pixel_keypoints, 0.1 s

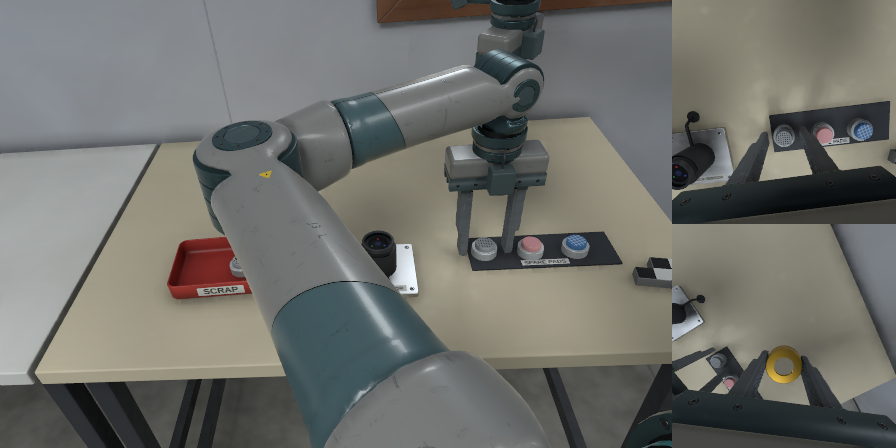R 275 -168 878, 8 78 62, 63 -52 57, 57. L 228 30 805, 8 78 62, 100 -6 -4, 56. Camera 563, -8 -78 -62

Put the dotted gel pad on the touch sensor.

R670245500652362503671338496 L655431500658527501635529499
